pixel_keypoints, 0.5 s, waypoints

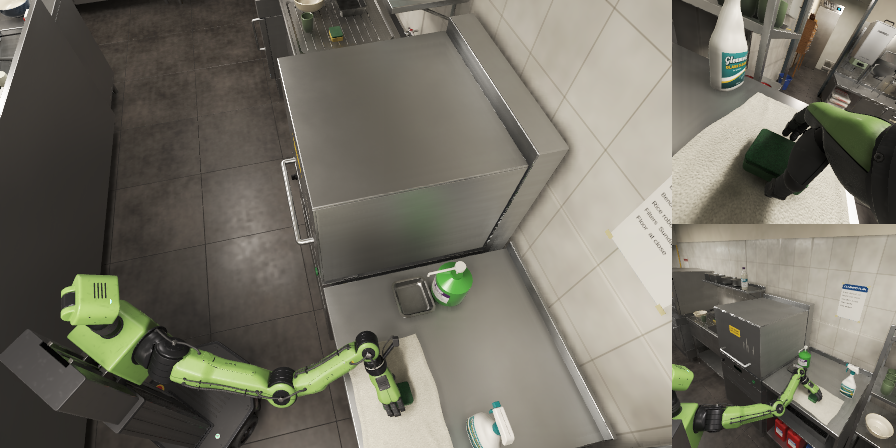R 186 531 1273, 29 53 80, 24 76 -60, 76, tips 15 2 124, 21 92 125, 4 93 125, -12 93 122. Camera 1403, -3 -53 -85

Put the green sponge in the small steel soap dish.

R551740502554735497562769508t500512500i500486500m500487500r500488500
